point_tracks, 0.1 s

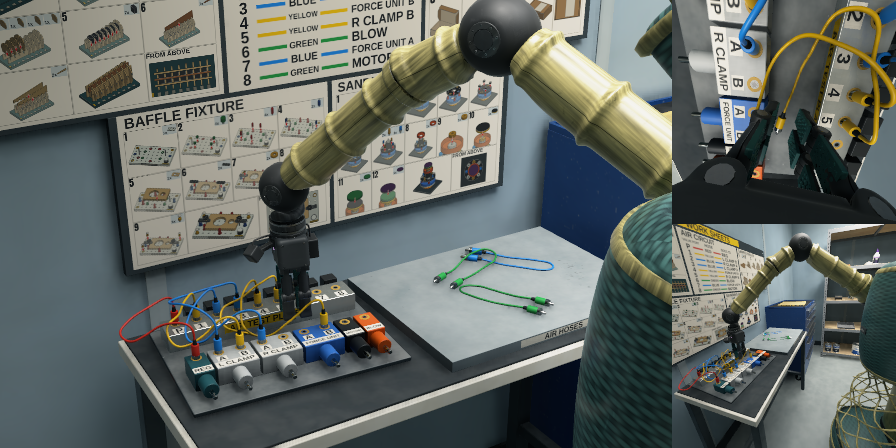R -74 146 1763, 7 91 42, -23 -39 89, 25. Base. Camera 931, -2 -91 -41
0: (288.6, 243.9, 1.713)
1: (296.6, 309.2, 1.743)
2: (291.8, 297.8, 1.783)
base: (0.000, 0.000, 0.000)

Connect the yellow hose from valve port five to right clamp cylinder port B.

0: (287.3, 246.7, 1.719)
1: (296.0, 311.7, 1.749)
2: (291.5, 300.3, 1.789)
